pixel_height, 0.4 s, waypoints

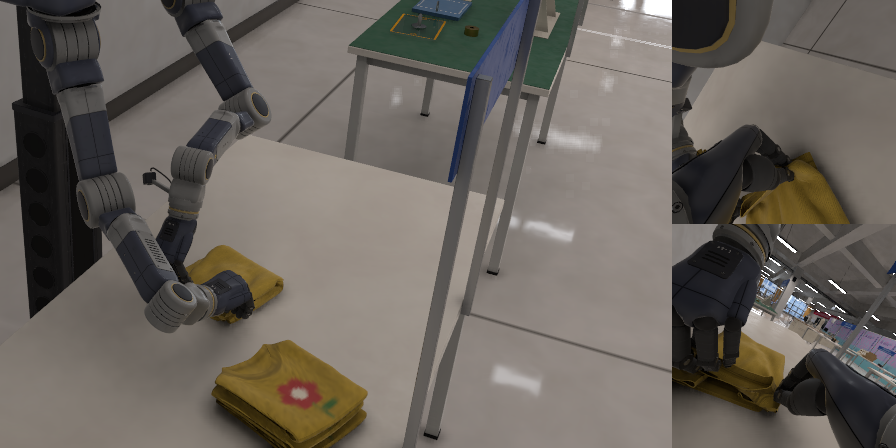R -98 1011 1394, 14 87 48, 57 -47 67, 0, tips 17 44 125, 18 51 126, 4 51 127, -12 47 121, -28 49 109. L -210 1009 1465, 24 96 14, 50 -25 83, 0, tips 15 -41 126, 22 -51 126, 7 -50 127, -13 -47 122, -28 -49 109. Base. Camera 1051, 5 50 86, 99 -11 0

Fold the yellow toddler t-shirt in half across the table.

R226305041494499502500t499503497i502501499m499507499r500508501l498511502 L175279043496500502500t501493496i499499499m498495498r500489501l498488502 B500500500
